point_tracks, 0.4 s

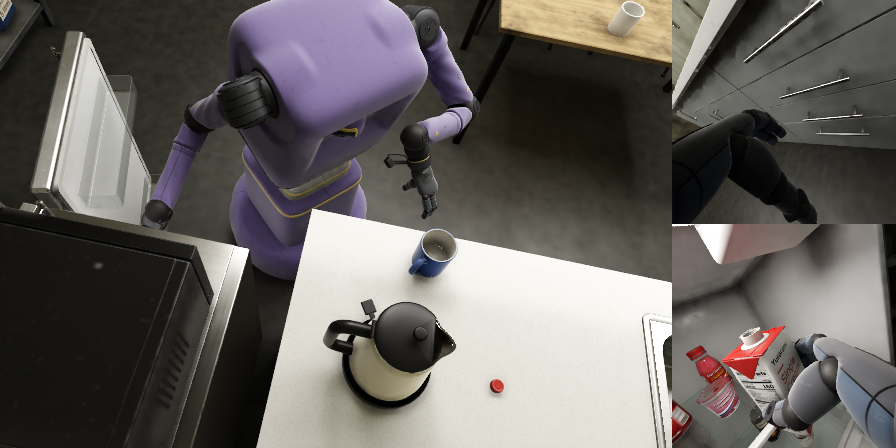R -546 156 1352, 25 97 0, -94 25 -23, 49, tips 17 12 106, 26 77 107, 7 77 107. L 231 -67 1410, -10 45 89, -57 -76 32, 83, tips 17 11 104, 26 -92 107, 7 -92 107. Camera 1919, 10 -46 -88
0: (126.0, 237.5, 1.351)
1: (149.9, 276.2, 1.359)
2: (124.0, 283.1, 1.344)
3: (0.017, 0.012, 0.106)
4: (0.026, 0.077, 0.107)
5: (0.007, 0.077, 0.107)
10: (426.2, 177.2, 1.303)
11: (404.3, 186.5, 1.426)
12: (426.5, 212.9, 1.393)
13: (0.017, 0.011, 0.104)
14: (0.026, -0.092, 0.107)
15: (0.007, -0.092, 0.107)

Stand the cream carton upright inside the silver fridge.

0: (110.3, 262.5, 1.317)
1: (131.9, 302.9, 1.323)
2: (110.7, 308.6, 1.311)
3: (0.020, 0.039, 0.100)
4: (0.026, 0.057, 0.103)
5: (0.007, 0.066, 0.105)
10: (426.2, 177.2, 1.303)
11: (404.3, 186.5, 1.426)
12: (426.4, 213.0, 1.393)
